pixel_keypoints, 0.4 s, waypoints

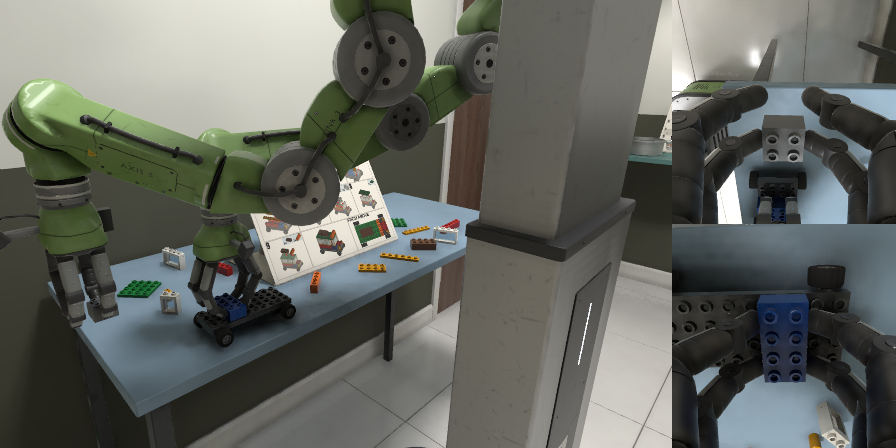R -188 138 747, 1 95 30, -73 21 -65, 25, tips 18 -20 145, 18 21 145, -18 21 145, -18 -20 145. L -343 115 590, -1 95 31, -69 -23 69, 22, tips 18 19 146, 18 -19 146, -18 -21 147, -18 20 147. Base. Camera 413, 0 -95 -31

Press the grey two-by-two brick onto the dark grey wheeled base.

R387520502405609504379624500t500498500i500501500m500501500r500498500 L235500500246614503256633498t500500500i500500500m500536481r500464481 B500500500
